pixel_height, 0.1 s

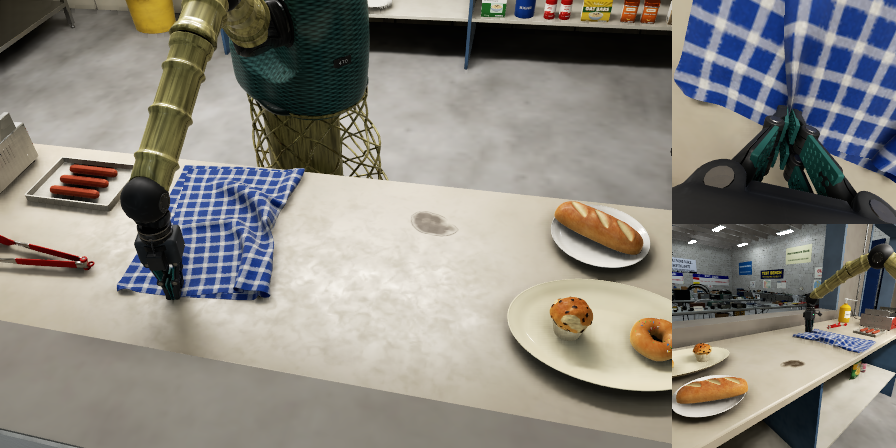R -396 921 875, -1 100 0, 100 1 1, 3. Camera 940, -4 66 75, 100 6 0

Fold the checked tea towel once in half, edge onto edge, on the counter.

R172282027500500500503
